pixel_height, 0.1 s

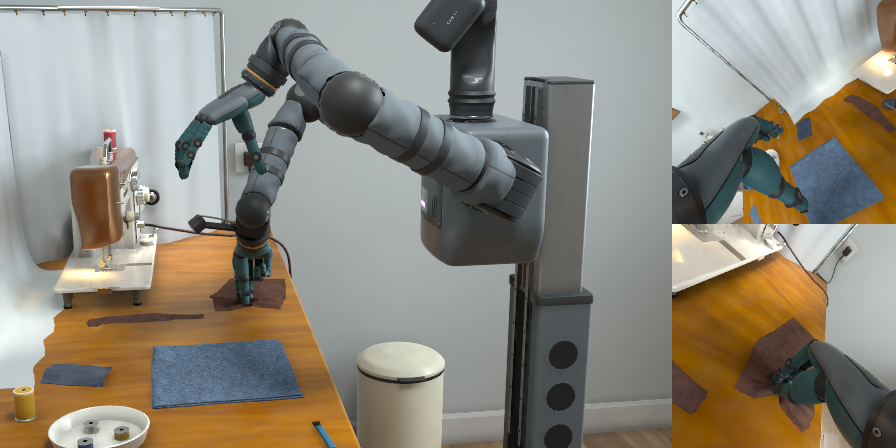R -178 530 1664, 0 100 -1, -14 1 99, 0, tips 14 39 126, 24 49 125, 5 49 126, -10 40 61, -21 40 55. L -175 223 1356, 0 100 0, 99 0 16, 96, tips 15 12 123, 21 -106 124, 4 -106 125, -13 -107 122, -28 -104 102. Camera 545, 0 22 97, 100 0 0

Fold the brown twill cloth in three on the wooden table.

R244297014500500500500t503528489i496489495m500488493r500500498l500500498 L222167323
